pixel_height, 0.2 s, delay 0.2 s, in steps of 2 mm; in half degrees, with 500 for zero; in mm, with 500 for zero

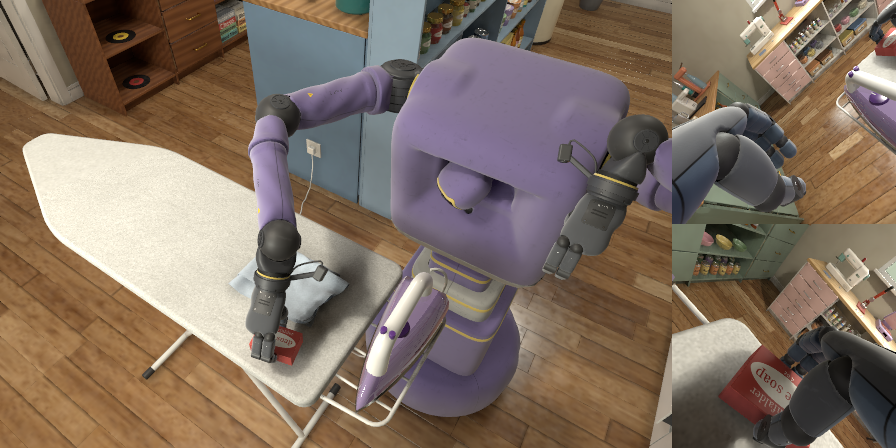R -114 796 430, 0 100 1, -33 0 -94, 50, tips 17 5 106, 26 71 107, 7 71 107. L 347 574 446, 0 100 0, 55 0 83, 21, tips 17 -22 106, 26 -58 106, 7 -58 106. Camera 1713, 0 74 67, 100 0 0

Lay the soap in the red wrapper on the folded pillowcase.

R282301480500524500485t501513500i500490499m500494499 L559260569500500500499t500500500
